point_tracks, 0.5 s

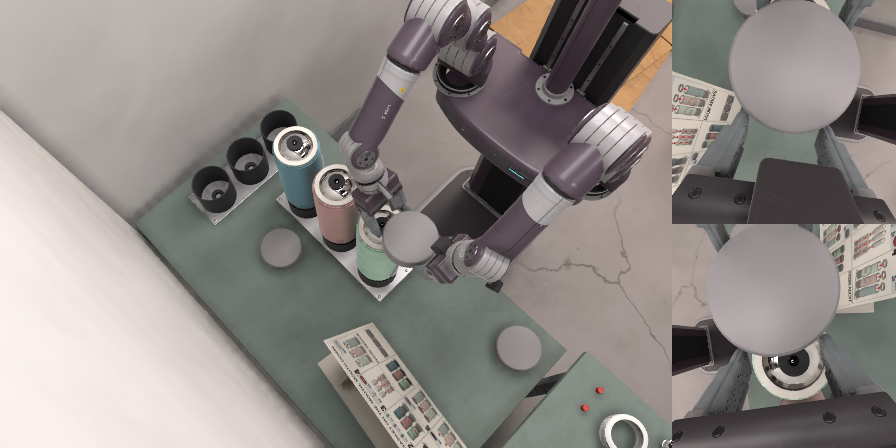R 116 -12 1226, 32 59 74, -71 67 -22, 73. L 208 73 1190, -26 5 97, 70 -68 22, 73. Base. Camera 1574, -4 -35 -94
0: (372.7, 182.6, 1.137)
1: (401.7, 203.7, 1.237)
2: (372.8, 231.6, 1.216)
10: (458.1, 257.7, 1.075)
11: (446.0, 242.3, 1.201)
12: (417.2, 272.2, 1.180)
base: (0.000, 0.000, 0.000)

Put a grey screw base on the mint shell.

0: (373.7, 183.9, 1.138)
1: (403.0, 205.2, 1.236)
2: (374.4, 232.9, 1.215)
10: (457.0, 257.0, 1.076)
11: (444.5, 241.2, 1.202)
12: (415.9, 270.8, 1.182)
base: (0.007, -0.014, 0.000)
